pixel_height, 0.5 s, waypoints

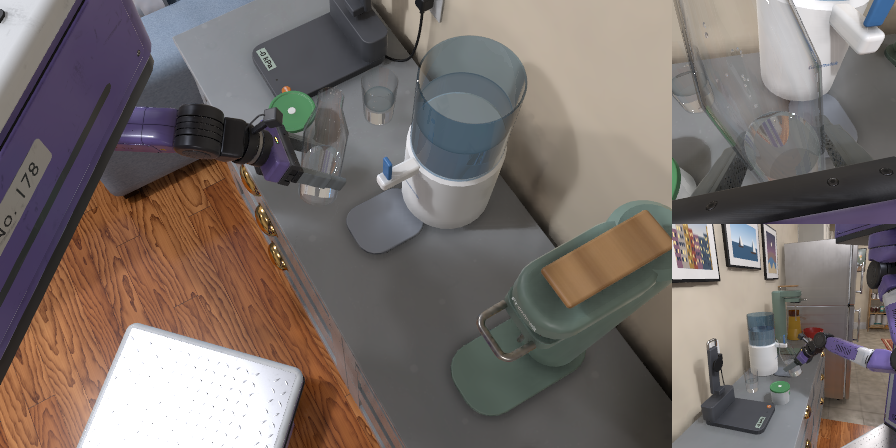R -54 1055 589, 76 64 10, 32 -24 -92, 75. Camera 1164, -4 91 41, 100 4 0

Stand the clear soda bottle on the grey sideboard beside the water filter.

R327172094532504482490
